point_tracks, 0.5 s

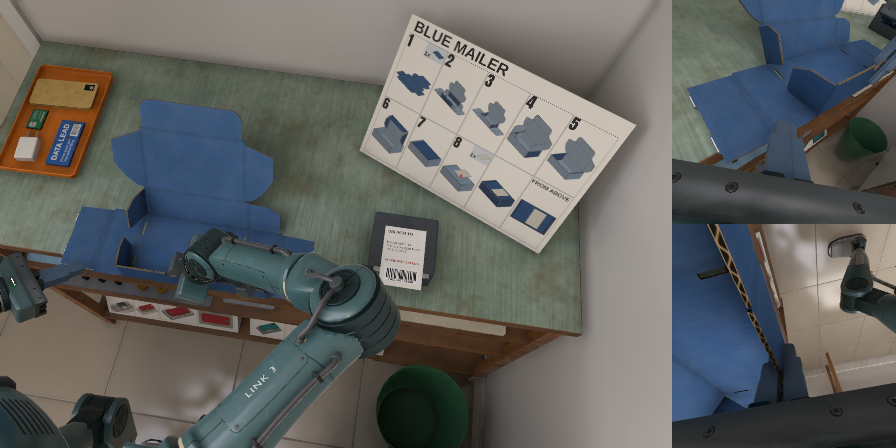R -277 106 987, -43 29 85, -15 91 -39, 3. L -483 83 989, 69 -28 67, 60 74 -31, 0. Base. Camera 984, 1 -40 -92
0: (199.7, 265.4, 0.884)
1: (187.3, 274.3, 0.991)
2: (184.1, 285.8, 0.982)
10: (3.6, 291.4, 0.909)
11: (77.4, 271.8, 0.986)
12: (72.6, 263.6, 0.992)
base: (0.000, 0.000, 0.000)

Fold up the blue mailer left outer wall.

0: (200.0, 265.7, 0.887)
1: (187.6, 275.6, 0.993)
2: (184.8, 285.8, 0.985)
10: (21.1, 321.8, 0.916)
11: (84.7, 285.4, 0.998)
12: (77.3, 279.4, 1.002)
